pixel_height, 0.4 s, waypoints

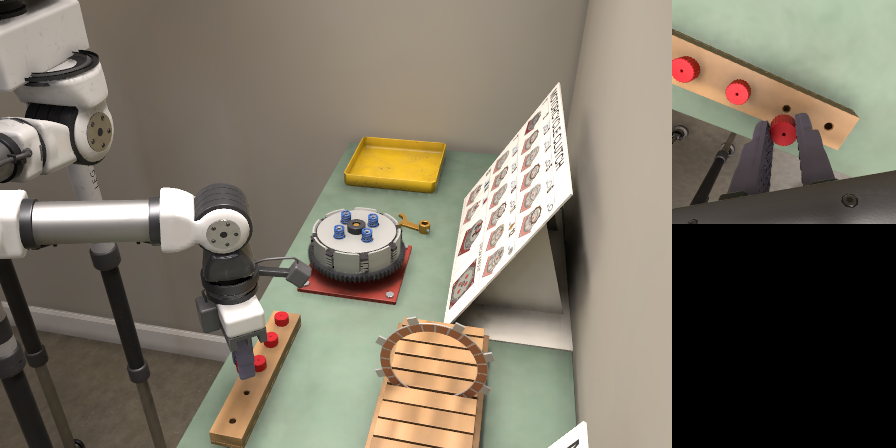R -141 609 640, 0 100 0, 39 0 -92, 20. Base. Camera 685, -2 53 85, 100 3 0

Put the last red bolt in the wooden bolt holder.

R244381044500500500514 B500500500
